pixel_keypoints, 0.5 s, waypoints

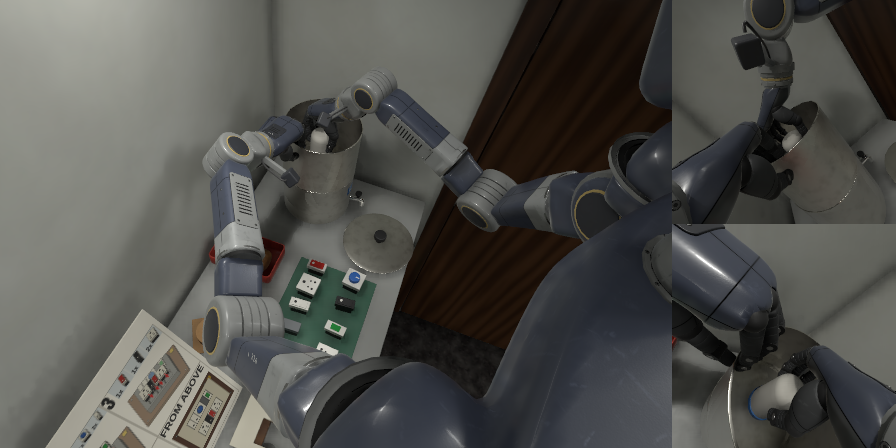R -37 -194 993, -9 58 81, -70 -62 36, 43, tips 15 18 124, 22 74 126, 4 78 126, -13 70 121, -28 71 109. L -84 -159 928, 14 21 97, -50 86 -11, 0, tips 14 -39 123, 18 -52 125, 4 -54 125, -13 -65 121, -28 -79 109. Base. Camera 1638, 9 -58 -81

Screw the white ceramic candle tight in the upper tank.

R487313500489385501478365500t502539487i498478494m500485496r500496499l500500500 L446357499458396499462385499t508474488i502515493m501509495r500502500l499502500 B500500500
